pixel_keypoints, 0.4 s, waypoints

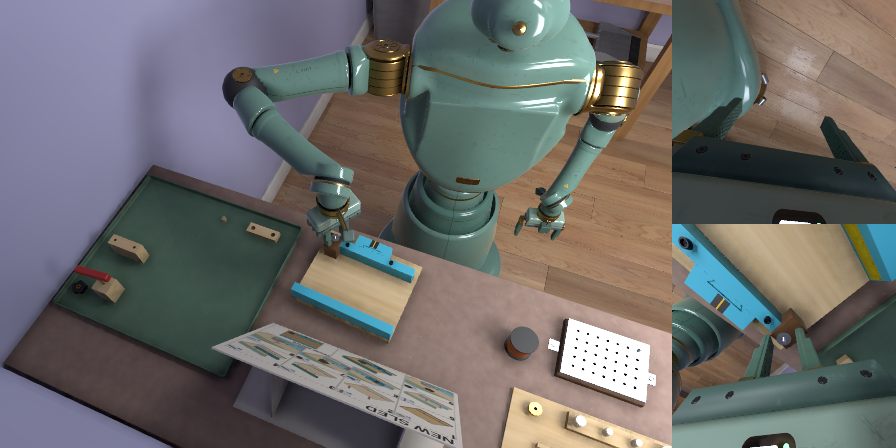R -2 27 1136, 3 53 85, -83 48 -27, 32. L 677 34 1672, 3 53 85, 99 13 -12, 110. Base. Camera 1871, -3 -53 -85

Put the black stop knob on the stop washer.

R481468469498507470471519474 L708485500 B500500500
